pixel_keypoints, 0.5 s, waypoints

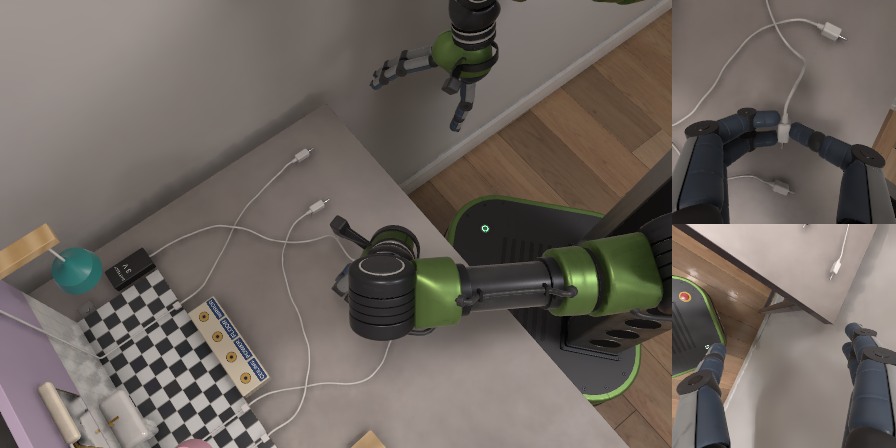R 131 -195 963, -45 42 79, -86 -45 -25, 126, tips 0 -75 146, 12 74 147, -12 74 147. L 35 65 896, -26 17 95, 60 -74 30, 8, tips 0 13 129, 12 -12 131, -12 -12 131. Camera 1684, -2 -38 -92

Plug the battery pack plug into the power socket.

R628242500 L530593459466591427463612427t500497498i500503499m500502499
